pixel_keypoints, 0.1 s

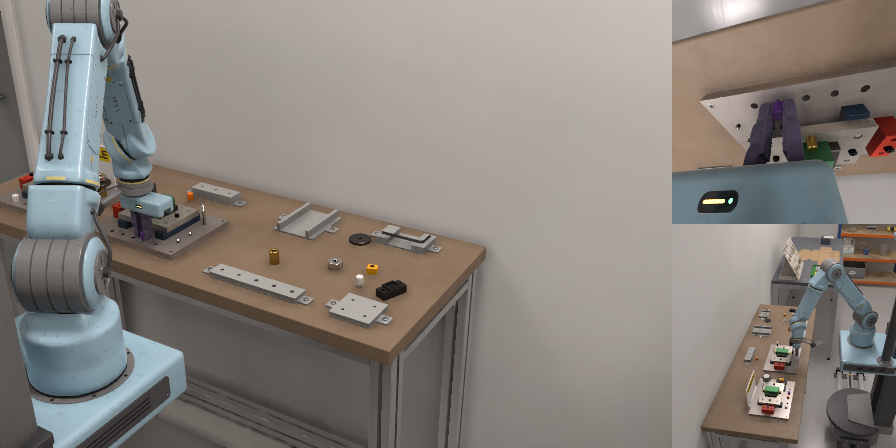R -396 15 1602, 0 90 43, -87 -21 45, 12. Base. Camera 743, 0 -90 -43

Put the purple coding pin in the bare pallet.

R299429501309512502301509499
